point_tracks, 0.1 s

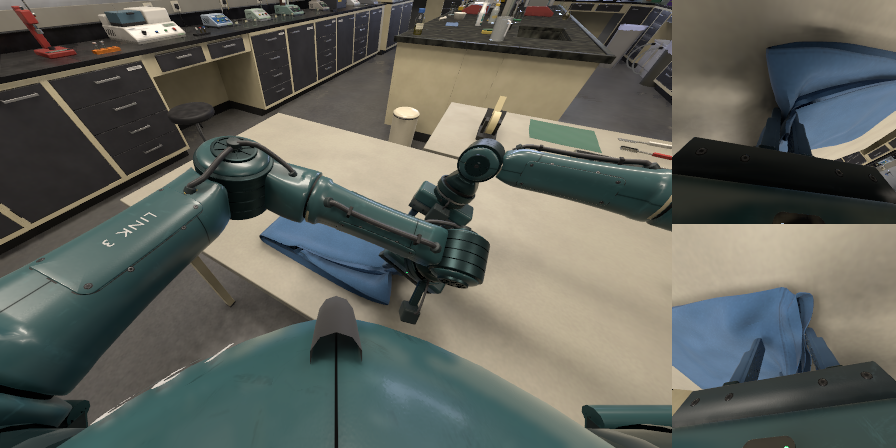R 187 27 527, -28 65 71, 82 54 -17, 57. L 121 93 488, -18 24 96, -78 -63 1, 11. Base. Head 0 48. Camera 451, 0 -67 -74
0: (446.9, 197.3, 0.442)
1: (400.2, 225.5, 0.534)
2: (429.1, 243.6, 0.521)
10: (420.4, 261.6, 0.373)
11: (385.2, 261.2, 0.488)
12: (396.2, 270.1, 0.488)
base: (0.000, 0.000, 0.000)
head: (0.001, 0.838)

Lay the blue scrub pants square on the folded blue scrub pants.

0: (445.7, 199.5, 0.447)
1: (399.7, 227.0, 0.539)
2: (428.2, 245.0, 0.526)
10: (419.5, 262.1, 0.376)
11: (385.9, 262.9, 0.491)
12: (395.0, 270.2, 0.490)
